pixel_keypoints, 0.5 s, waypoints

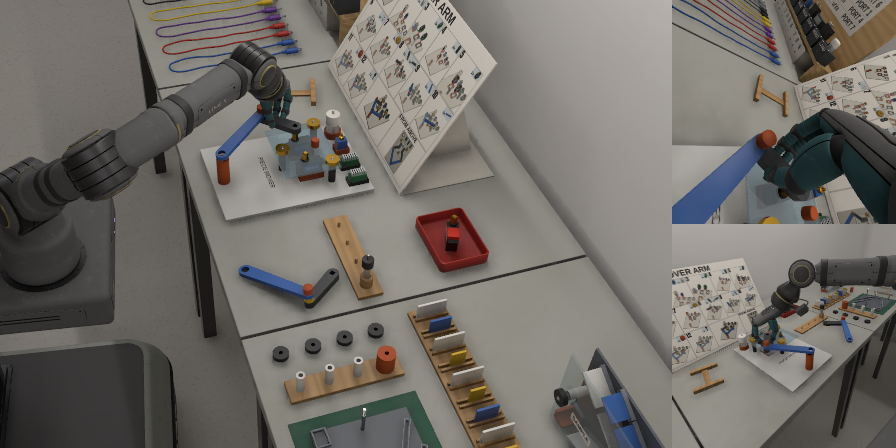R -112 -196 1678, -3 71 71, 40 -64 66, 12, tips 12 25 104, 18 50 105, 4 50 105. Camera 1134, 4 -71 -71

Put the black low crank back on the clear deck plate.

R438266503437350505442341500t503530486i499480491m501489495
